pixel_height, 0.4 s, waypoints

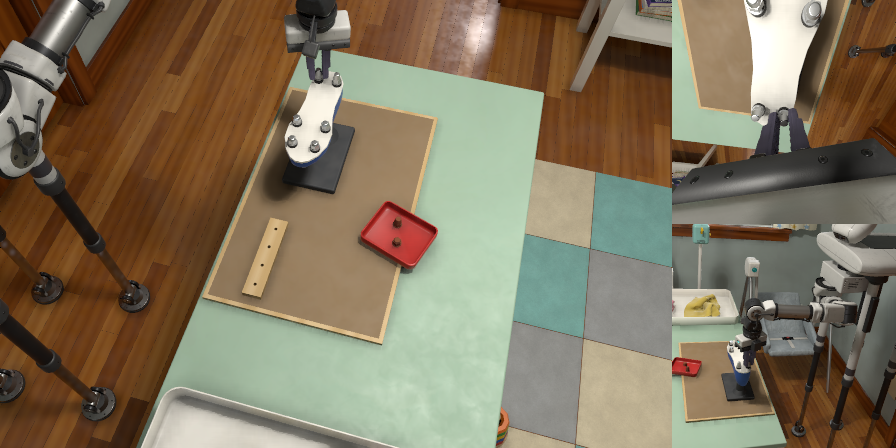R -30 868 855, 0 100 0, -99 0 -12, 14. Camera 1051, 0 86 51, 100 0 0

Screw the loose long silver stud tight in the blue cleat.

R317070183500607500486
